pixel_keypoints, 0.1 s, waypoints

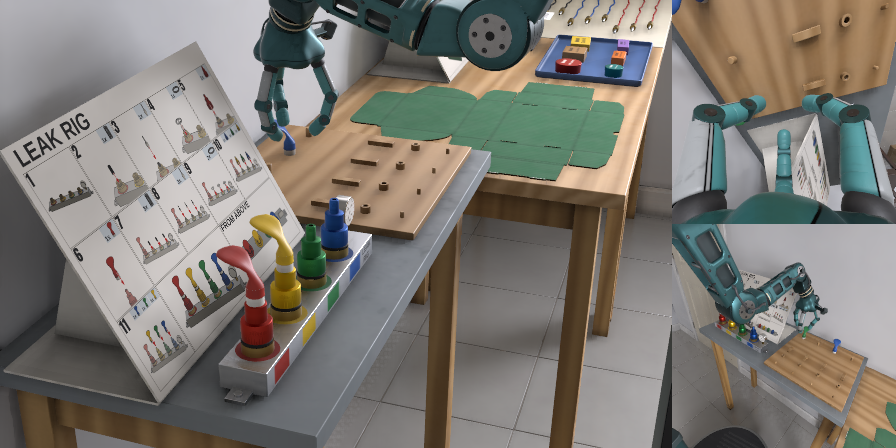R -64 -144 1438, 1 91 42, 40 39 -83, 50, tips 0 -33 152, 29 17 153, -29 17 152. Base. Camera 605, 0 -90 -43

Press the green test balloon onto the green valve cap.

R429233509423342508441363511i500500500m500500500 B501500500
